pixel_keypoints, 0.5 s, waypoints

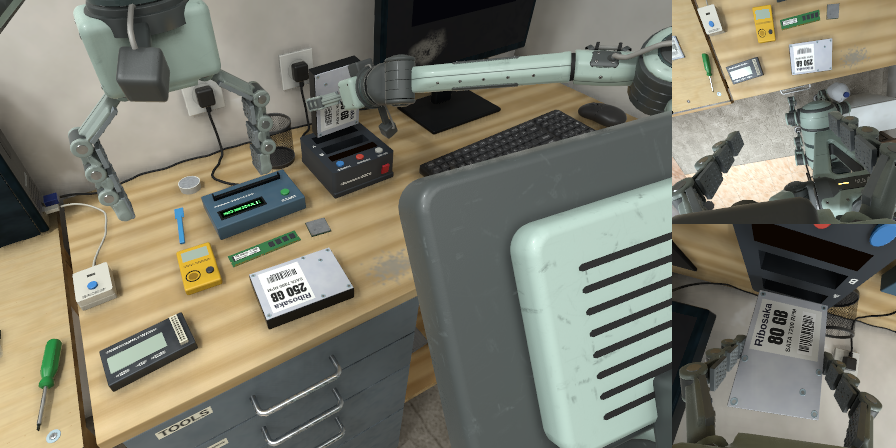R 0 -258 888, -40 -17 90, -87 38 -31, 101. L -128 -32 410, 4 73 68, 88 -35 33, 116. Camera 579, -4 -73 -68

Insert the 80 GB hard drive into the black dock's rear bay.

R525302508520296503473317506 L322259497
